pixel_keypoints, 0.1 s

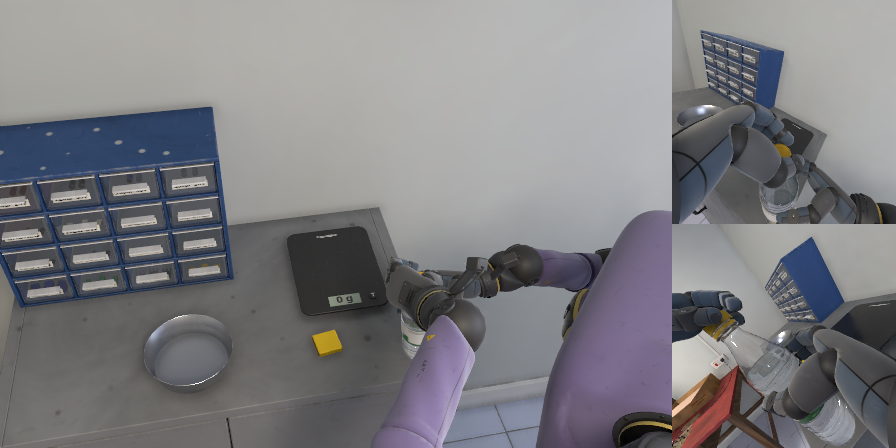R 143 148 1127, -55 71 -45, -83 -39 41, 51, tips 16 9 106, 26 76 107, 7 76 107. L 132 81 1054, 35 -1 94, 89 31 -33, 18, tips 25 -24 104, 26 -57 105, 7 -57 105. Camera 997, 2 -73 -68

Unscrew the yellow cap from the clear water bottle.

R619553501600642503570619498t504549481i500462486m500477495 L562587499606589493561565505t493521501i500484501m500479500
